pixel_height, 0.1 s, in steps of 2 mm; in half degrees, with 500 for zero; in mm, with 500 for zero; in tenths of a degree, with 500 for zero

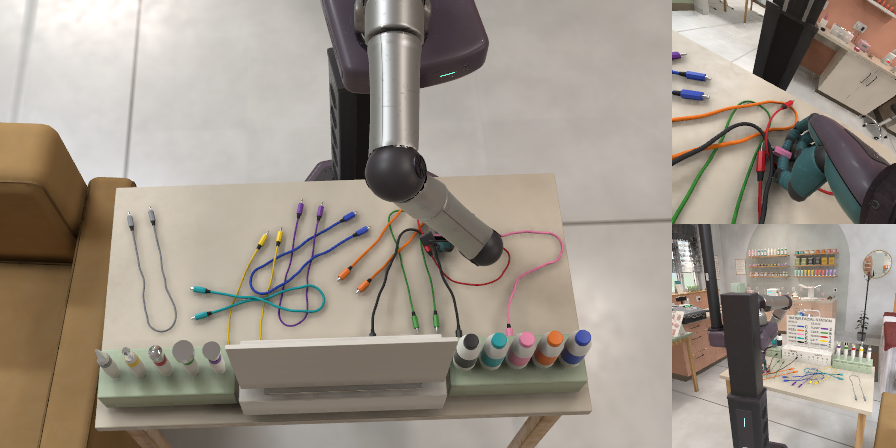R 201 1785 845, -22 97 0, -3 0 100, 0, tips 18 35 105, 19 57 108, 7 44 63, -10 41 57, -22 41 51. Base. Camera 2581, -1 90 44, 100 1 0

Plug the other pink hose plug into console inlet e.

R441237400500500500499t502520488i504480487m500500500r500502499l500501500
